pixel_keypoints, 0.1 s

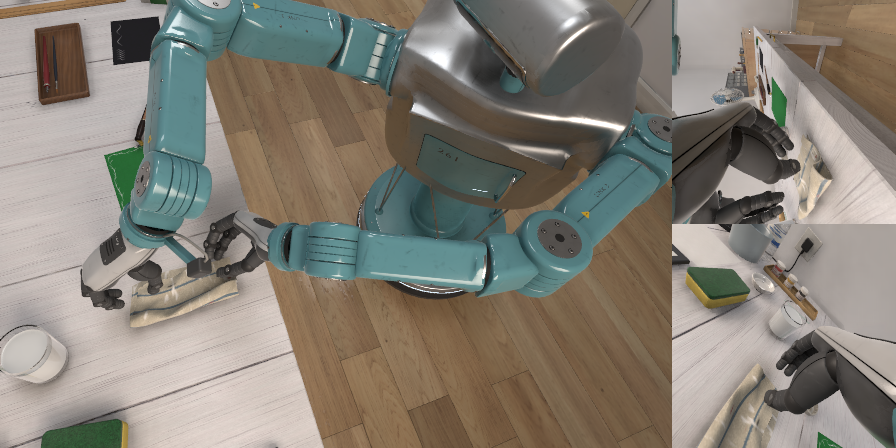R -289 100 646, -7 51 86, -93 29 -24, 34, tips 15 23 124, 21 71 125, 4 72 125. L -179 59 698, -72 56 41, 42 82 -39, 15, tips 15 -32 124, 21 -62 125, 4 -62 125. Camera 1430, 7 -51 -86

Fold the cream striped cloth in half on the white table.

R268546500316594499282610501t500500500i500500500m500500500 L435491503t500500500i500500500m500500500
